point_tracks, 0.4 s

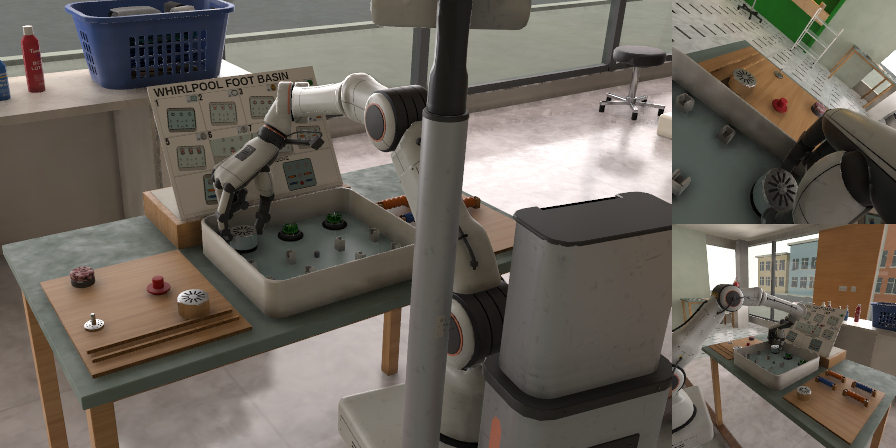R -196 13 1633, -4 92 40, -81 20 -55, 31, tips 20 32 176, 21 104 178, 9 64 89, -14 61 79, -31 59 72. Base. Camera 754, 2 -91 -42
0: (242.7, 176.0, 1.586)
1: (253.3, 226.6, 1.647)
2: (232.4, 231.4, 1.619)
3: (0.020, 0.032, 0.176)
4: (0.021, 0.104, 0.178)
5: (0.009, 0.064, 0.089)
6: (-0.014, 0.061, 0.079)
7: (-0.031, 0.059, 0.072)
base: (0.000, 0.000, 0.000)

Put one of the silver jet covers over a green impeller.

0: (242.8, 177.2, 1.583)
1: (251.1, 230.1, 1.633)
2: (234.1, 229.4, 1.632)
3: (0.023, 0.048, 0.173)
4: (0.023, 0.086, 0.175)
6: (-0.014, 0.062, 0.079)
